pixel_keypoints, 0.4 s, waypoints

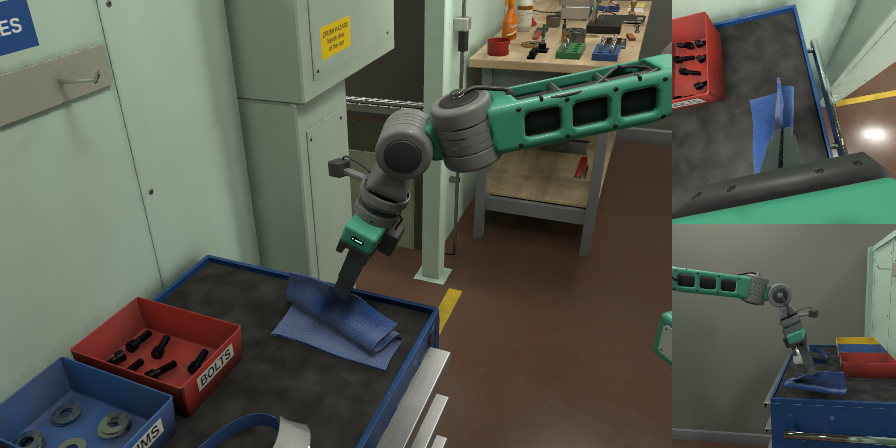R 13 94 937, -30 75 59, 40 -46 79, 3. Camera 1564, -6 -88 -48

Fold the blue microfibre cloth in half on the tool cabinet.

R535500502507592504511583500
